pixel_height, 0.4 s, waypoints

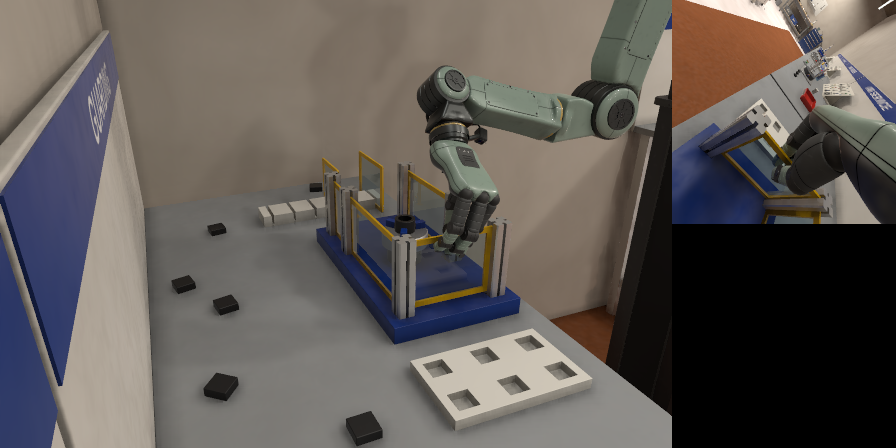R 182 390 776, -26 96 -14, 39 -3 -92, 0, tips 20 43 149, 27 61 150, 5 62 148, -16 59 146. Base. Camera 532, -1 41 91, 100 4 0

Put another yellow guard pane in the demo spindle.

R455248136t502515495i499493498m500500500r500497499 B500500500
